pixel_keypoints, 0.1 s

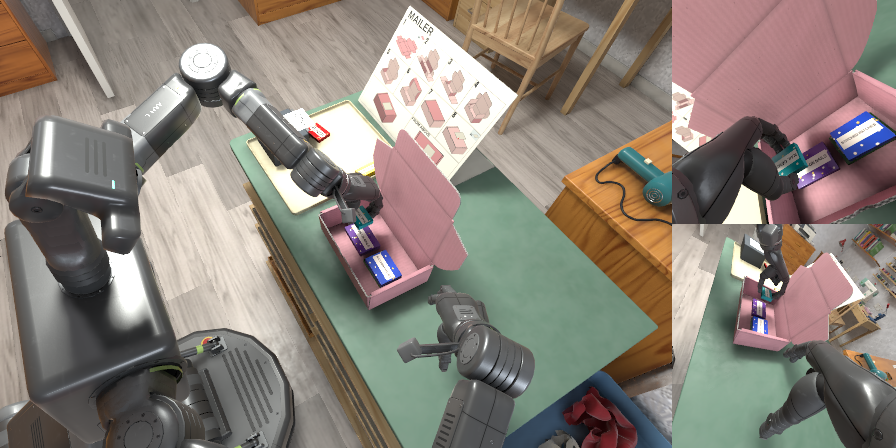R 185 191 735, 0 55 83, 3 -83 55, 96, tips 15 -12 123, 24 106 124, 6 106 125, -10 40 67, -21 39 60. L 59 -20 958, 0 55 84, -89 39 -26, 35, tips 15 -20 124, 23 -70 125, 6 -70 125, -10 -43 56, -22 -42 51. Base. Camera 876, 0 -55 -84

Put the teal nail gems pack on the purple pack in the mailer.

R619619501t500500499i500500500m500500500r500500501l500499500 L528463530518512529532502525t501486497i499507499m500507498r500500500l501501501 B500500500
